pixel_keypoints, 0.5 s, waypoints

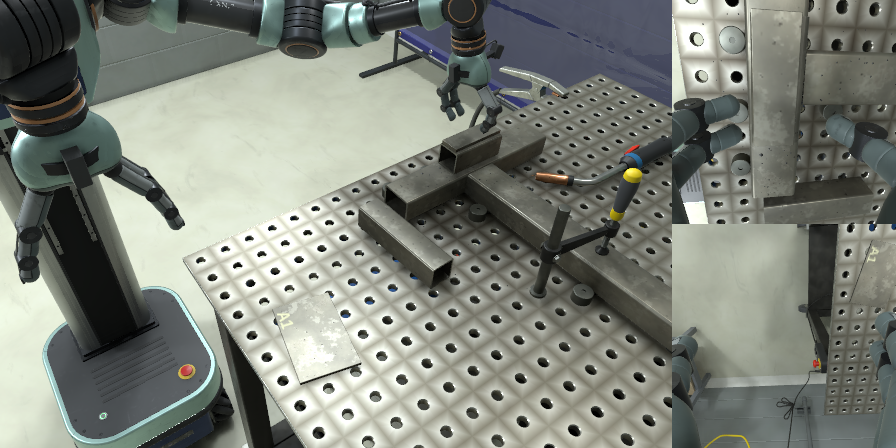R -241 15 587, 0 72 69, 83 -39 40, 126, tips 0 -75 146, 12 74 147, -12 74 147. L 258 -198 1090, 17 74 65, 54 48 -69, 60, tips 0 39 137, 12 -38 139, -12 -38 138. Camera 763, -1 -72 -69

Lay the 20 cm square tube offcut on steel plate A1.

R229379500195565500334481500 L631260500658365482609328517t500533509i500471510m500471510
